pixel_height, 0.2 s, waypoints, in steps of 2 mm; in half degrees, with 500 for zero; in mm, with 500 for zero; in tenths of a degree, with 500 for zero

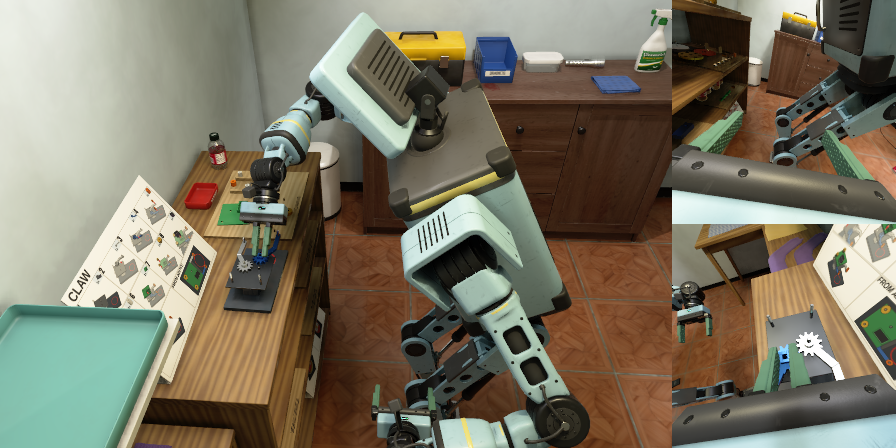R -227 881 976, -11 65 -75, -99 0 14, 14. L 111 1086 701, 11 27 96, 99 -1 -11, 110. Base. Camera 1839, -3 63 77, 100 4 0

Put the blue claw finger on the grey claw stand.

R256256478500503500493 L403392376500500500500 B501500500
